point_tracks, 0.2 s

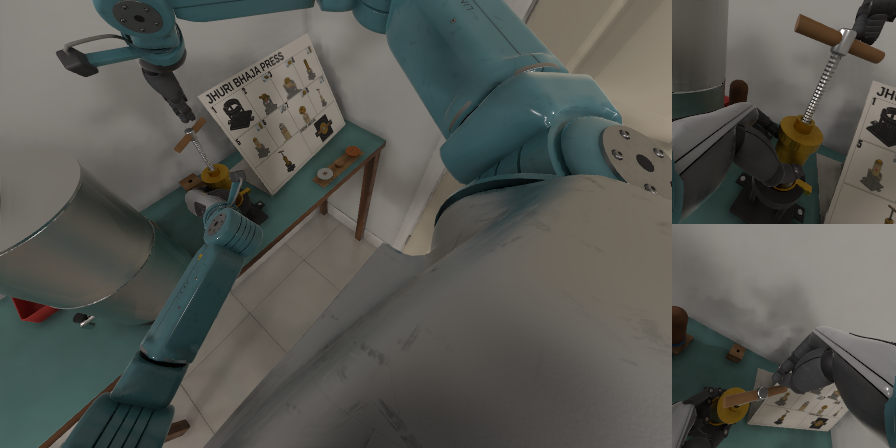R -281 -202 441, -1 53 85, -58 -69 43, 0, tips 7 47 122, 18 42 122, 6 44 74. L -269 -84 560, 1 -44 90, 100 1 -1, 27, tips 15 -19 124, 14 -76 125, 6 -45 63. Base. Camera 571, 0 -53 -85
0: (139.0, 37.6, 0.339)
1: (185.6, 117.3, 0.436)
2: (182.3, 112.0, 0.445)
3: (0.007, 0.047, 0.122)
4: (0.018, 0.042, 0.122)
5: (0.006, 0.044, 0.074)
10: (193.0, 206.8, 0.452)
11: (230.9, 187.8, 0.560)
12: (211.2, 187.5, 0.560)
13: (0.015, -0.019, 0.124)
14: (0.014, -0.076, 0.125)
15: (0.006, -0.045, 0.063)
base: (0.000, 0.000, 0.000)

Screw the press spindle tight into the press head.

0: (134.1, 35.0, 0.325)
1: (184.3, 122.3, 0.416)
2: (179.2, 108.5, 0.437)
3: (0.012, 0.015, 0.125)
4: (0.015, 0.078, 0.126)
10: (193.2, 206.8, 0.453)
11: (227.9, 187.8, 0.560)
12: (214.5, 187.7, 0.561)
13: (0.017, -0.050, 0.115)
14: (0.019, -0.043, 0.114)
